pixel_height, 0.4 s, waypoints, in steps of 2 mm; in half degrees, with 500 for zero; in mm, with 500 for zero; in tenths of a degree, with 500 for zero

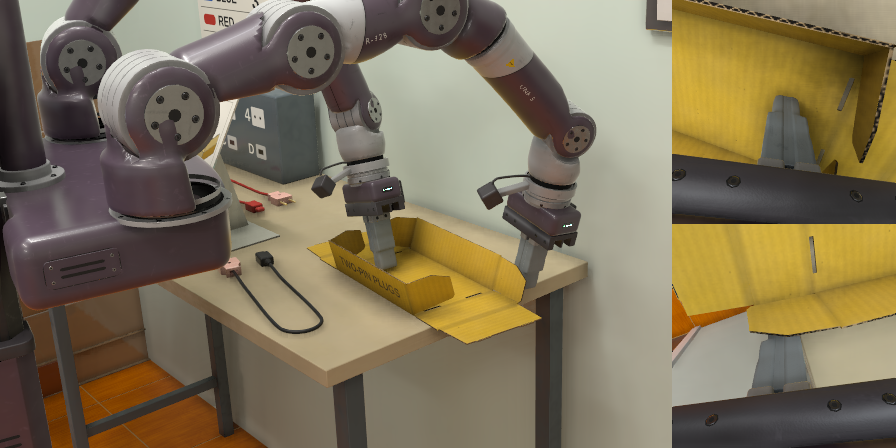R 225 549 1256, -20 97 13, -49 -21 85, 0. L 37 560 1381, 14 96 -24, -48 28 83, 0. Base. Camera 1374, -2 34 94, 100 7 0

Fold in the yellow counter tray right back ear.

R481282412506500503501 L385265403 B500500500
